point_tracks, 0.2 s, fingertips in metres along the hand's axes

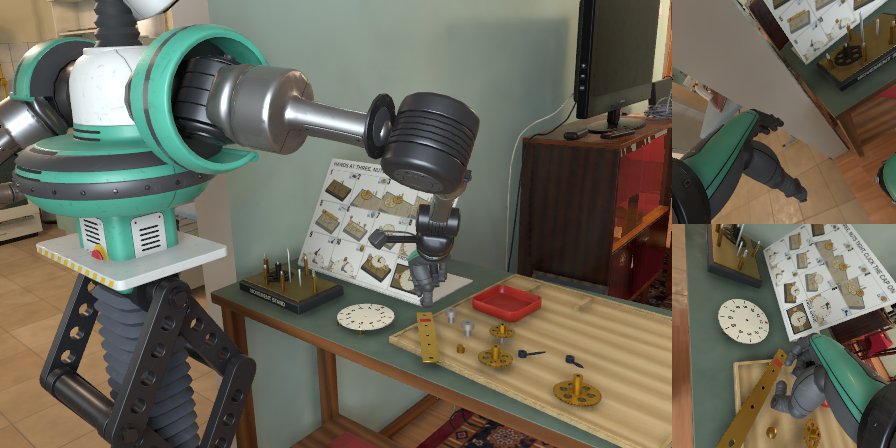R 167 150 1158, 11 95 30, -8 -29 95, 14, tips 17 26 106, 17 67 107, 6 44 74, -10 40 66, -22 39 59. L -432 49 1454, 4 95 29, -68 24 -69, 96, tips 15 12 123, 21 -106 124, 4 -106 125, -13 -107 122, -28 -104 102. Base. Camera 1390, -5 -96 -29
0: (417.9, 242.7, 1.123)
1: (424.0, 305.2, 1.142)
2: (420.2, 297.9, 1.175)
3 thumb: (0.017, 0.026, 0.106)
4 index: (0.017, 0.067, 0.107)
5 middle: (0.006, 0.044, 0.074)
6 ring: (-0.010, 0.040, 0.066)
7 little: (-0.022, 0.039, 0.059)
10: (148.8, 195.1, 1.419)
11: (133.6, 250.1, 1.414)
12: (176.3, 237.1, 1.494)
13 thumb: (0.015, 0.012, 0.123)
14 index: (0.021, -0.106, 0.124)
15 middle: (0.004, -0.106, 0.125)
16 ring: (-0.013, -0.107, 0.122)
17 little: (-0.028, -0.104, 0.102)
base: (0.000, 0.000, 0.000)

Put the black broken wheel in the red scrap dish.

0: (396.2, 234.1, 1.156)
1: (402.0, 295.1, 1.175)
2: (399.0, 288.1, 1.208)
7 little: (-0.021, 0.039, 0.059)
10: (148.8, 195.2, 1.419)
11: (133.6, 250.1, 1.414)
12: (176.3, 237.2, 1.495)
